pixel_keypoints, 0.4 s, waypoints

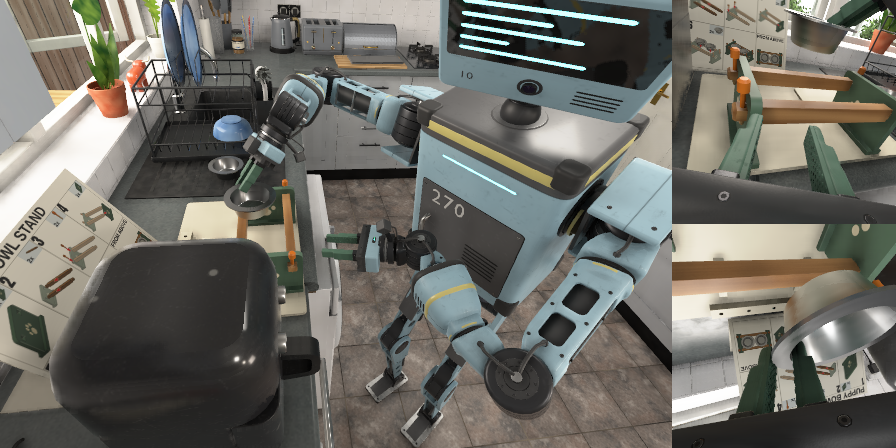R -226 -95 851, -55 82 12, 52 46 -72, 16. L -15 51 822, -97 -4 23, 20 -64 74, 40. Base. Camera 708, 5 -76 -65

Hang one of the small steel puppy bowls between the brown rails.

R442391484415454472419460485 L543535500 B500500500
